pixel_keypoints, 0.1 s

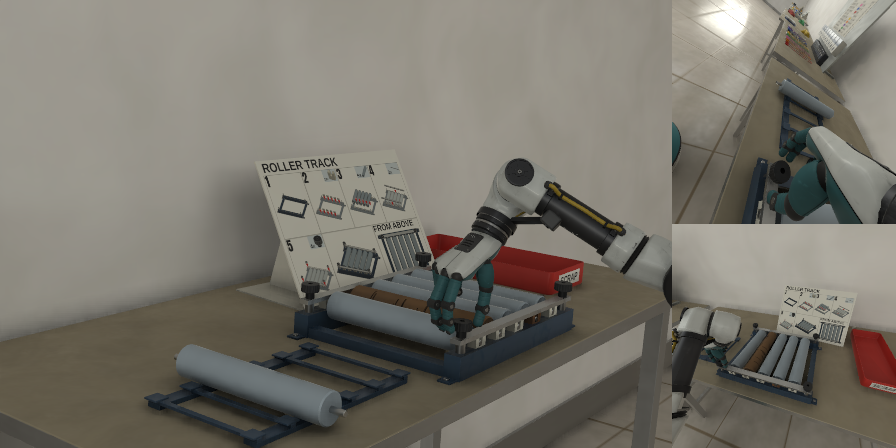R 197 151 1573, -4 98 19, -82 8 -57, 49, tips 15 15 124, 23 80 125, 6 79 125, -10 41 60, -22 40 54. Base. Camera 532, 5 -98 -19

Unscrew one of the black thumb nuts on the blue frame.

R631531500644642492605644507t501500500i501499501m501499500r500500502l500500503 B500500500
